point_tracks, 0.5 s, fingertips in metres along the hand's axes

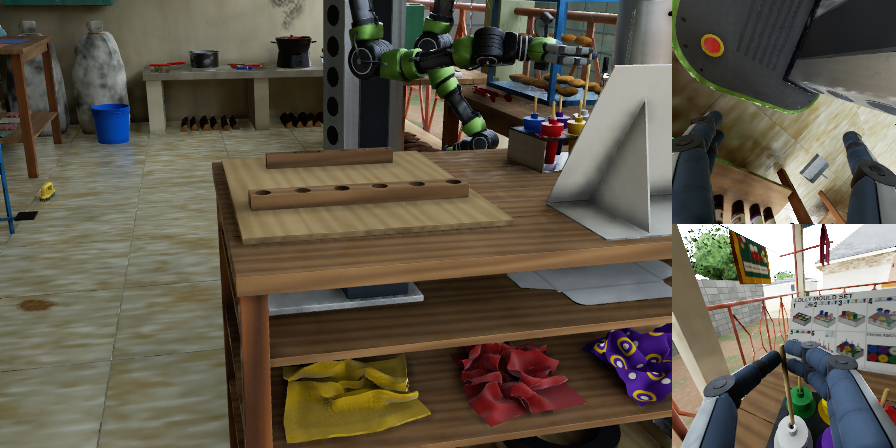R 558 -374 1519, 62 29 -73, -79 22 -58, 4, tips 0 -11 145, 12 9 147, -12 10 146. L 346 -126 2332, -34 78 52, -76 -56 34, 126, tips 0 75 145, 12 -74 147, -12 -74 146. Base. Camera 1179, 1 -94 -33
0: (541.1, 48.8, 1.607)
1: (589.3, 54.2, 1.526)
2: (583.2, 55.0, 1.513)
3 thumb: (0.000, -0.011, 0.145)
4 index: (0.012, 0.009, 0.147)
5 middle: (-0.012, 0.010, 0.146)
10: (451.7, 156.7, 2.270)
11: (419.5, 174.7, 2.357)
12: (454.0, 197.7, 2.306)
13 thumb: (0.000, 0.075, 0.145)
14 index: (0.012, -0.074, 0.147)
15 middle: (-0.012, -0.074, 0.146)
base: (0.000, 0.000, 0.000)

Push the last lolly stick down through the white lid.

0: (540.7, 57.7, 1.613)
1: (588.3, 63.7, 1.531)
2: (583.0, 64.5, 1.520)
3 thumb: (0.000, -0.010, 0.145)
4 index: (0.012, 0.007, 0.146)
5 middle: (-0.012, 0.009, 0.147)
10: (451.7, 156.7, 2.270)
11: (419.4, 174.7, 2.357)
12: (454.0, 197.7, 2.307)
